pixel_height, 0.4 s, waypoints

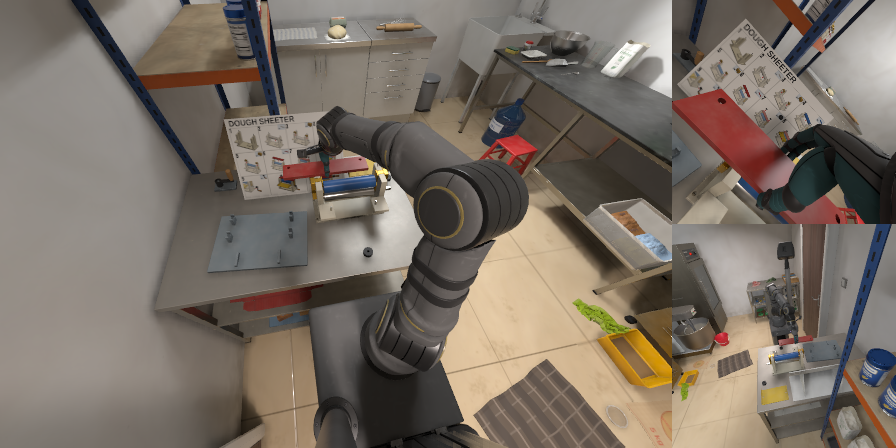R -31 453 530, -1 100 0, -15 0 99, 50, tips 13 7 105, 18 69 105, 3 70 105. Base. Head -11 55. Camera 704, 0 82 57, 100 0 0

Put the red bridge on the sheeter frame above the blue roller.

R346153252500498500485t503536491i499475495m500488498 B500500500
